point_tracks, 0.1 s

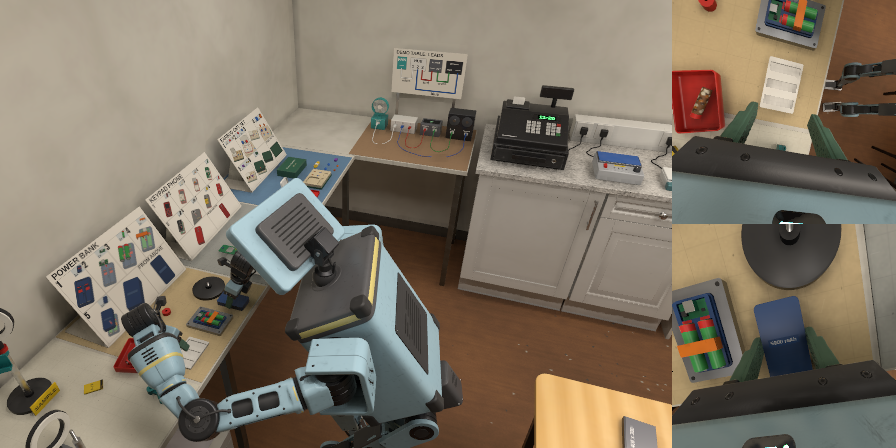R -370 269 1715, -32 70 65, 33 -56 76, 57. L -486 359 1427, 14 51 85, 95 18 -27, 70. Camera 2084, -1 -81 -58
0: (238.5, 276.9, 1.637)
1: (227.0, 305.0, 1.685)
2: (237.6, 290.6, 1.744)
10: (154.5, 329.9, 1.326)
11: (186.0, 346.5, 1.415)
12: (160.2, 339.1, 1.439)

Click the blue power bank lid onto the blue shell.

0: (237.4, 272.5, 1.624)
1: (226.5, 300.1, 1.676)
2: (235.9, 287.3, 1.728)
10: (154.6, 329.8, 1.326)
11: (186.1, 346.5, 1.415)
12: (160.2, 339.1, 1.439)
